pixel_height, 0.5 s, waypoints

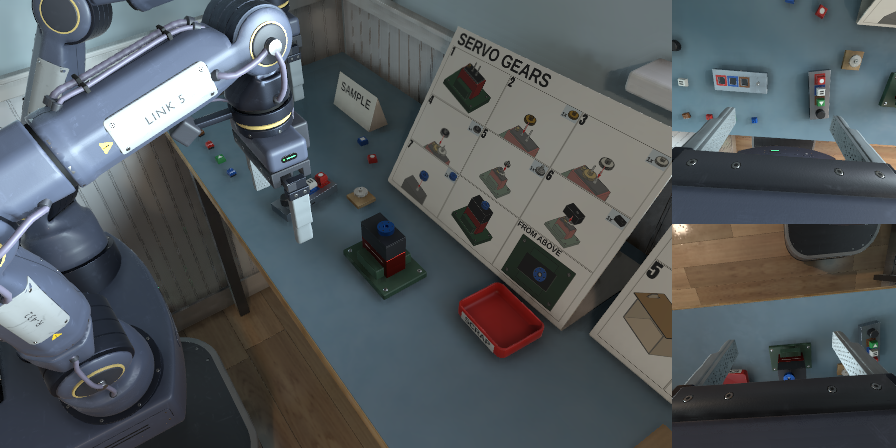R -106 441 505, 0 100 0, -51 0 86, 110. L -133 455 855, 0 100 0, 51 0 -86, 110. Base. Camera 662, -6 69 72, 100 8 0

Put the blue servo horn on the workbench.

R279204222500500500500 L280078208500500500500 B548518511
